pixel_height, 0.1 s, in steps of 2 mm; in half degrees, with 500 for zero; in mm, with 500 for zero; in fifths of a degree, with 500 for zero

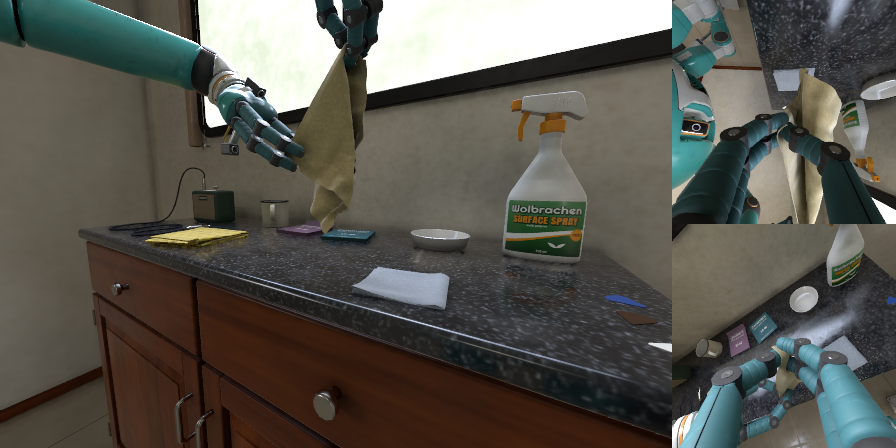R 23 -173 358, 32 74 59, 56 36 -75, 0, tips 0 -4 143, 12 0 145, -12 2 147. L -59 -44 368, 66 63 -42, 55 -2 84, 0, tips 0 3 145, 12 -3 147, -12 -4 147. Head 33 8. Camera 941, 0 14 99, 100 0 0

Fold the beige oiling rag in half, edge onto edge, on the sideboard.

R351044557496513511500t500522486i500482490m500478487 L281147498506498507500t500472481i500523487m500523486
